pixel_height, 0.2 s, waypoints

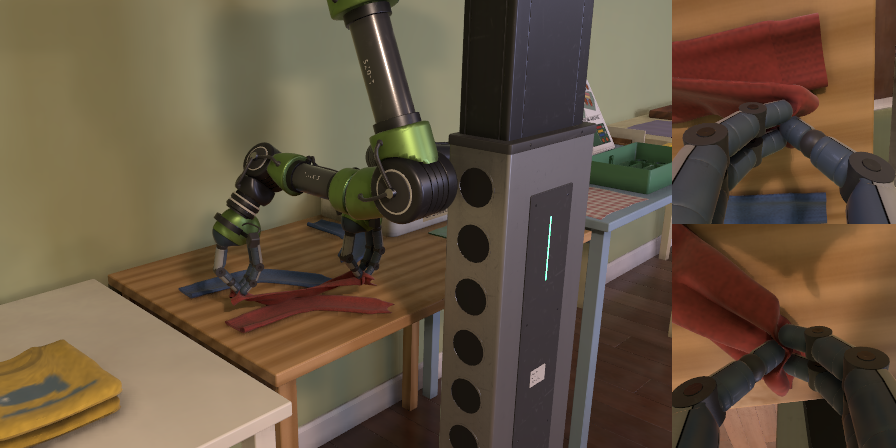R 45 523 1308, 0 100 1, 77 -1 64, 0, tips 0 -8 145, 12 5 147, -12 6 146. L -191 523 1237, 0 100 0, -90 0 -44, 0, tips 0 6 145, 12 -3 147, -12 -4 147. Base. Camera 589, 0 31 95, 100 1 0

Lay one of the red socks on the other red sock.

R364287036499503500501t500525486i500481490m500482491 L242303036499503500500t500476485i500520489m500520489 B500500500
